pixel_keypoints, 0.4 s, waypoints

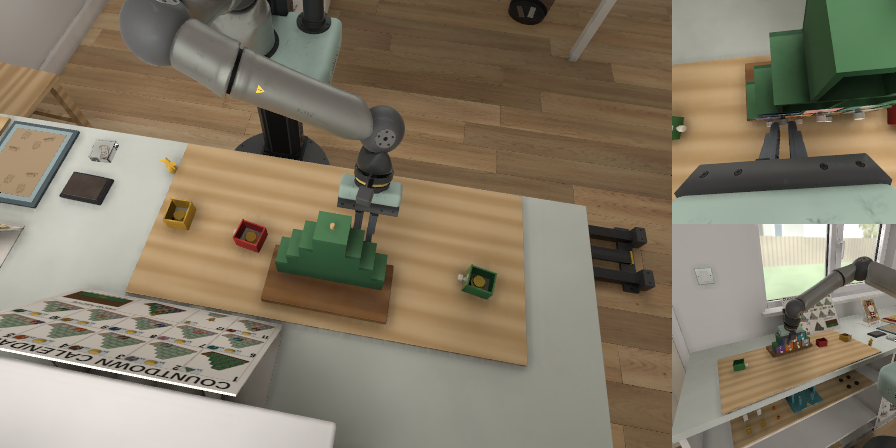R 52 25 809, -10 81 58, -98 -17 7, 12. Base. Camera 819, 2 -46 -89

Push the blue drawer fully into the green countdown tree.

R535439500536521500515514500 B500500500
